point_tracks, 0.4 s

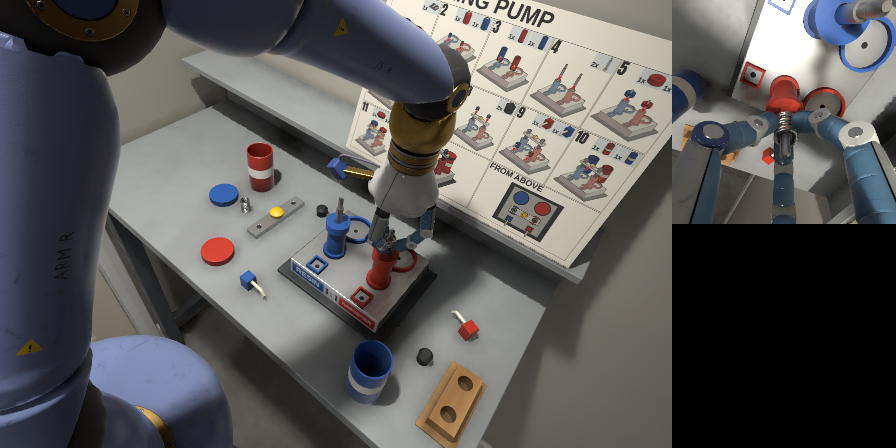R 80 25 586, -8 68 73, 68 -50 54, 14, tips 0 -14 146, 13 8 146, -14 8 146. Base. Camera 589, 8 -68 -73
0: (404.9, 178.7, 0.499)
1: (380.9, 245.6, 0.577)
2: (394.7, 233.8, 0.596)
3: (0.000, -0.014, 0.146)
4: (0.013, 0.008, 0.146)
5: (-0.014, 0.008, 0.146)
base: (0.000, 0.000, 0.000)

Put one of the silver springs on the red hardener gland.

0: (404.4, 180.0, 0.501)
1: (383.5, 244.1, 0.583)
2: (391.7, 237.0, 0.594)
3: (0.000, -0.006, 0.143)
4: (0.003, 0.003, 0.140)
5: (-0.004, 0.002, 0.141)
